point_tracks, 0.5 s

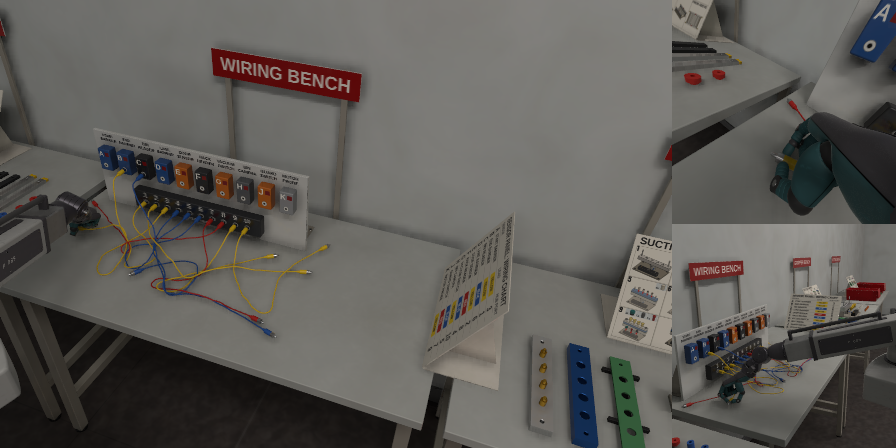R -842 21 1657, -39 72 57, 8 -59 80, 0, tips 18 35 104, 19 59 104, 7 33 70, -8 29 65, -17 31 57. Base. Camera 1047, 6 -81 -58
0: (81.2, 202.2, 1.589)
1: (75.8, 231.4, 1.649)
2: (78.8, 227.7, 1.665)
3: (0.018, 0.035, 0.104)
4: (0.019, 0.059, 0.104)
5: (0.007, 0.033, 0.070)
6: (-0.008, 0.029, 0.065)
7: (-0.017, 0.031, 0.057)
base: (0.000, 0.000, 0.000)

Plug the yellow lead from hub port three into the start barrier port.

0: (82.1, 206.9, 1.601)
1: (75.2, 235.4, 1.660)
2: (78.3, 231.8, 1.676)
3: (0.018, 0.034, 0.104)
4: (0.020, 0.058, 0.103)
5: (0.007, 0.033, 0.072)
6: (-0.008, 0.030, 0.065)
7: (-0.017, 0.031, 0.058)
